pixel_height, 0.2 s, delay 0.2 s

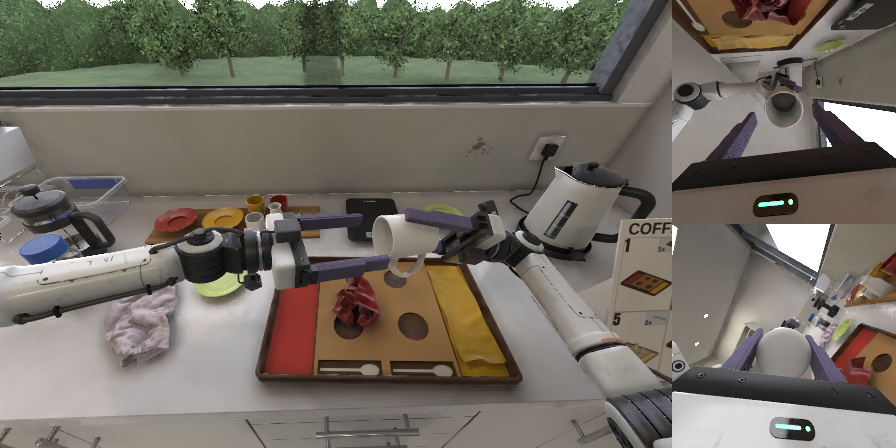R 122 314 378, -97 -24 -1, -23 91 35, 76. L 54 311 341, 94 15 30, -30 0 95, 104. Base. Head -3 39. Camera 530, 0 63 78, 100 0 0

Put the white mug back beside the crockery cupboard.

R400226217500500500490 L387237211500499500494 B500500500
